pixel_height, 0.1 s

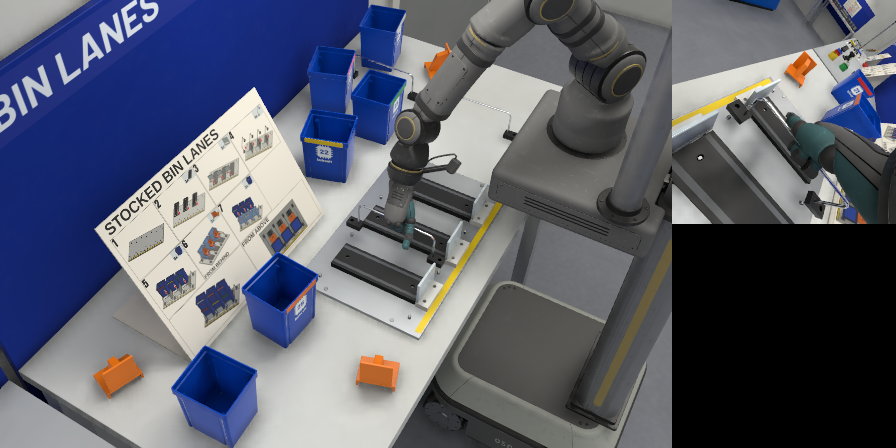R 112 1093 985, 8 97 22, -46 23 -86, 0, tips 46 84 65, 19 39 47, 4 38 45. Base. Camera 1159, -1 74 68, 100 1 0

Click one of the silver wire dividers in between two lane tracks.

R398231058500500500500t500500500i500502499m500503500
